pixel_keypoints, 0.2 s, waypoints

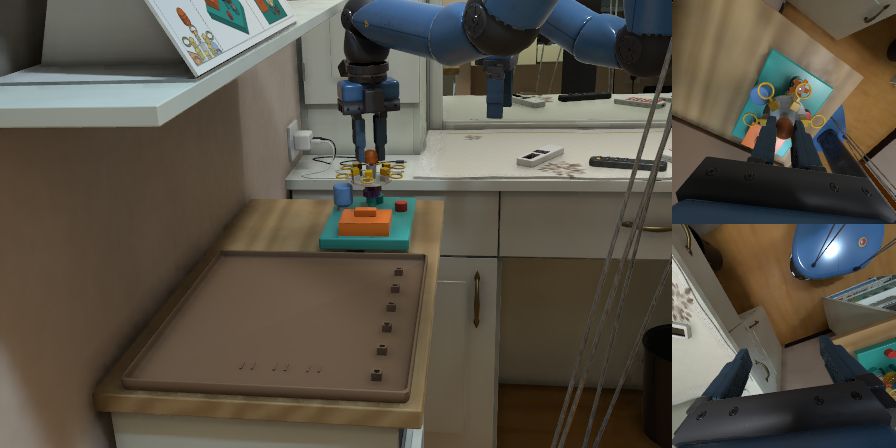R 310 -223 1509, 4 94 34, -35 34 -87, 94. L 57 -119 1342, 5 94 34, 98 -11 17, 24. Base. Camera 481, -5 -94 -34

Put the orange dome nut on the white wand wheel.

R662227501665314501655333501 L531290501538395498526397503 B500500500
